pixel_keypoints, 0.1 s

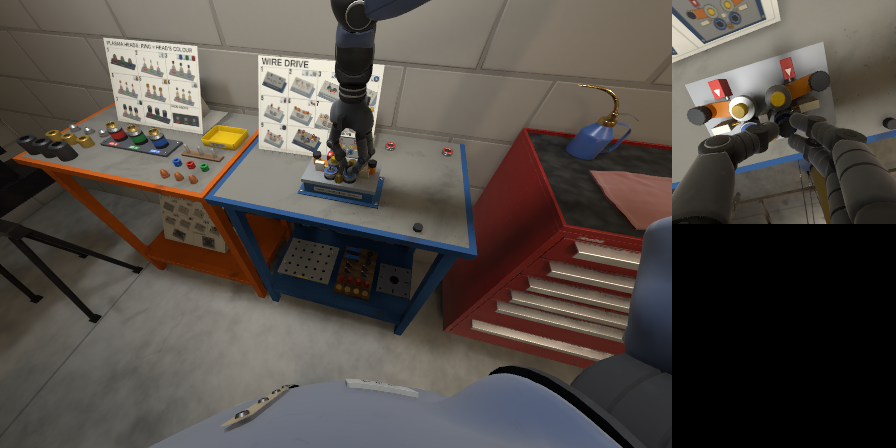R 37 -170 680, 0 63 77, 82 44 -36, 12, tips 0 -18 177, 15 17 179, -15 17 178. Base. Camera 535, 0 -63 -77

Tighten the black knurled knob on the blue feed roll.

R514347503510405504515412502t500502500i500500500m500498499
